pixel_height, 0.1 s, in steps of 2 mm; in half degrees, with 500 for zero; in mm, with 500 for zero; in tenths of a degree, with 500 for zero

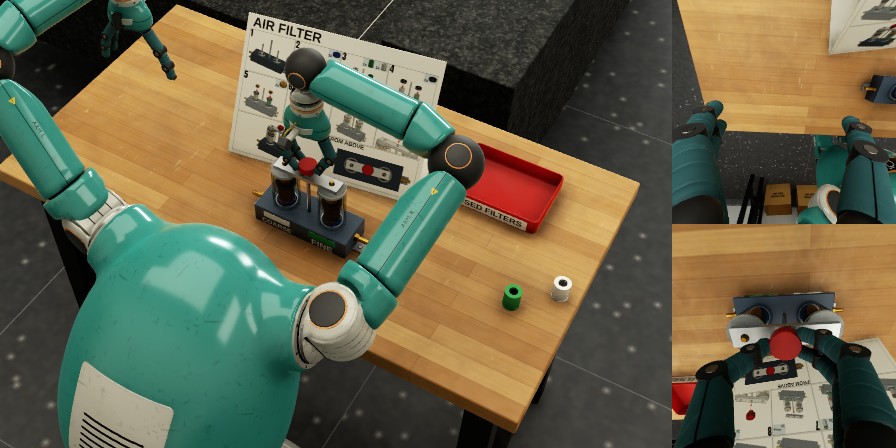R -50 1315 1241, 0 100 1, -87 0 50, 25, tips 0 -22 145, 12 21 146, -12 21 147. L -380 1231 1438, 0 100 0, 87 0 -50, 126, tips 0 75 145, 12 -74 147, -12 -74 147. Base. Camera 2337, 0 77 64, 100 0 0

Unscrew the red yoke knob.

R307162511499439500485t500537478i500469486m500467485 L138059553 B500500500
